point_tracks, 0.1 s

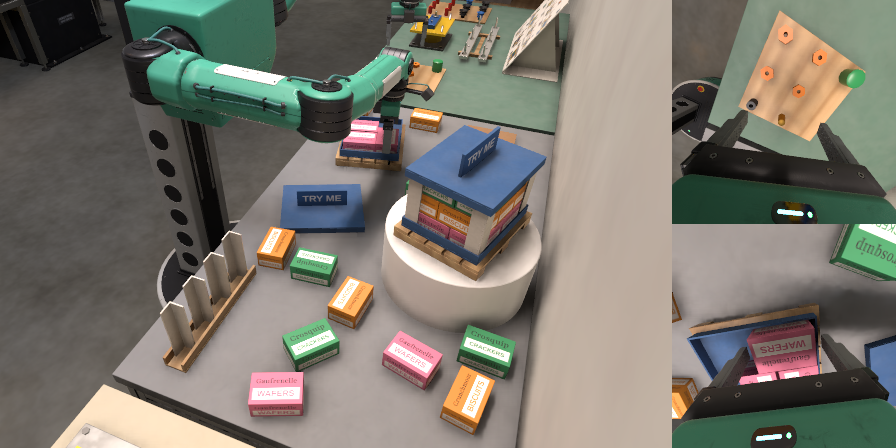R 142 -235 1350, -2 75 66, -15 65 -75, 106. L 234 -614 1671, -1 75 67, 100 3 -3, 103. Base. Camera 778, 0 -75 -66
0: (391.0, 95.8, 1.272)
1: (388.6, 124.9, 1.398)
2: (385.3, 149.0, 1.303)
10: (408.1, 3.6, 1.591)
11: (422.8, 41.1, 1.669)
12: (386.1, 40.3, 1.673)
base: (0.000, 0.000, 0.000)

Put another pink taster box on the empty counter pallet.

0: (390.8, 92.5, 1.266)
1: (388.6, 122.0, 1.392)
2: (385.2, 146.0, 1.298)
10: (408.1, 3.6, 1.591)
11: (422.8, 41.1, 1.669)
12: (386.1, 40.3, 1.672)
